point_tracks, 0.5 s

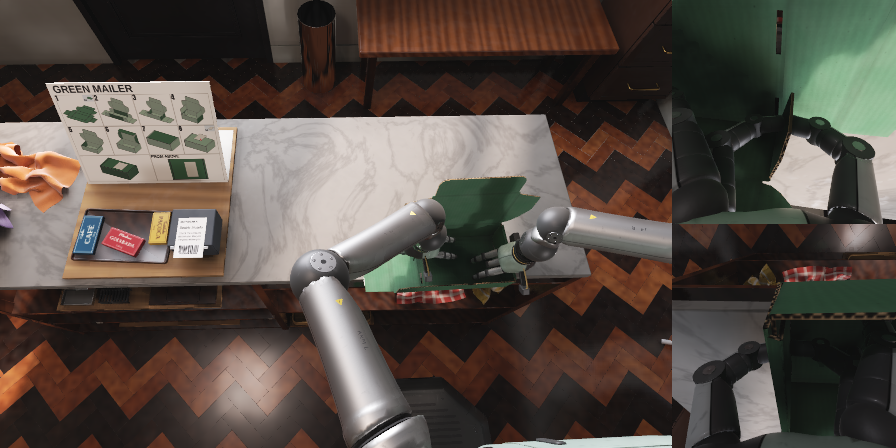R 464 116 1117, 6 30 95, -99 11 3, 4, tips 0 -10 128, 23 81 144, 0 11 130, -23 77 145. L 222 75 1119, 7 23 97, -100 7 5, 0, tips 0 12 130, 23 -99 132, 0 -6 132, -23 -100 131. Base. Camera 1940, 1 -40 -92
0: (518.6, 254.9, 1.003)
1: (506.9, 264.3, 1.117)
2: (498.2, 265.2, 1.118)
3: (0.000, -0.010, 0.128)
4: (0.023, 0.081, 0.144)
5: (0.000, 0.011, 0.130)
6: (-0.023, 0.077, 0.145)
10: (420.9, 242.1, 1.003)
11: (411.3, 250.4, 1.120)
12: (418.5, 249.9, 1.119)
13: (0.000, 0.012, 0.130)
14: (0.023, -0.099, 0.132)
15: (0.000, -0.006, 0.132)
16: (-0.023, -0.100, 0.131)
base: (0.000, 0.000, 0.000)

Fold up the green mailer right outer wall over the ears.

0: (514.4, 257.8, 1.012)
1: (505.1, 266.3, 1.125)
2: (497.8, 267.2, 1.127)
3: (0.000, 0.005, 0.117)
4: (0.023, 0.078, 0.145)
5: (0.000, -0.014, 0.111)
10: (423.2, 242.4, 1.008)
11: (412.0, 251.4, 1.124)
12: (419.3, 251.0, 1.124)
13: (0.000, -0.005, 0.117)
14: (0.023, -0.091, 0.138)
15: (0.000, 0.021, 0.109)
16: (-0.023, -0.092, 0.138)
